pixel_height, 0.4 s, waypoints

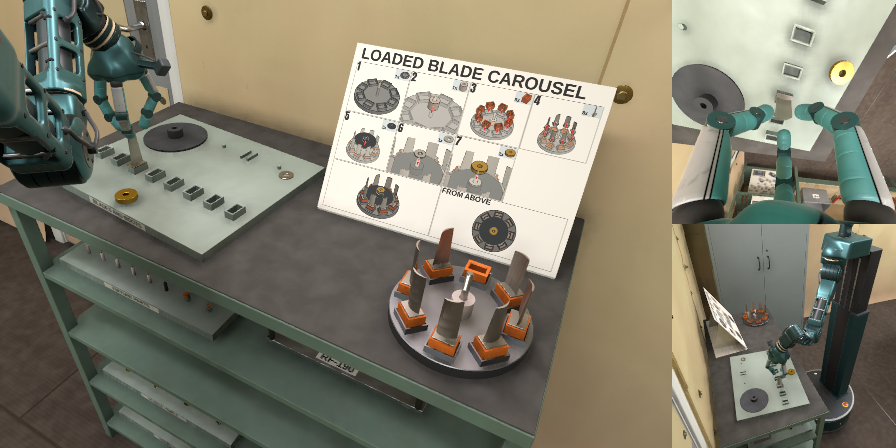R -363 407 838, 0 100 0, -74 0 -67, 30, tips 0 -23 152, 21 12 152, -21 12 153. Base. Camera 523, 2 59 80, 100 -4 0

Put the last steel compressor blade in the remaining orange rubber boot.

R133135093500501500501t500500500i500500500m500500500 B500500500
